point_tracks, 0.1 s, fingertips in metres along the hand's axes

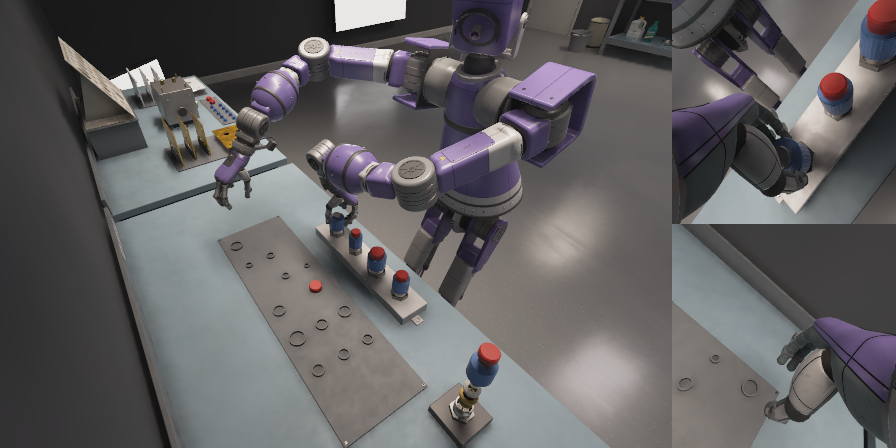R -287 -72 1058, 3 76 65, -72 46 -51, 50, tips 15 14 124, 24 80 126, 7 79 126, -10 40 66. L 4 -13 1113, -31 76 57, -92 -10 -37, 41, tips 23 -18 124, 25 -75 125, 4 -74 125, -10 -44 56. Base. Camera 789, -2 -76 -65
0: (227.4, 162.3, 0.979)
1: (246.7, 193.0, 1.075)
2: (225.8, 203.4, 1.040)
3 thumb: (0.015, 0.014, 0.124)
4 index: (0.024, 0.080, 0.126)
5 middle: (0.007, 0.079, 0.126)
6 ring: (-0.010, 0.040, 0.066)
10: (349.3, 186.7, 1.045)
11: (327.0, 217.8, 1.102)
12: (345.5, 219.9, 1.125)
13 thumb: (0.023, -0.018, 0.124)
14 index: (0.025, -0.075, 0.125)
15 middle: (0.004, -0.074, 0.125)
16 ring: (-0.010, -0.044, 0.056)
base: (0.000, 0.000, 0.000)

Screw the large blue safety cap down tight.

0: (227.6, 162.3, 0.979)
1: (246.8, 193.0, 1.075)
2: (225.9, 203.3, 1.039)
5 middle: (0.007, 0.080, 0.126)
6 ring: (-0.010, 0.040, 0.065)
10: (350.2, 188.5, 1.039)
11: (329.3, 217.7, 1.105)
12: (343.5, 221.0, 1.117)
13 thumb: (0.015, -0.051, 0.114)
14 index: (0.022, -0.057, 0.121)
15 middle: (0.006, -0.058, 0.119)
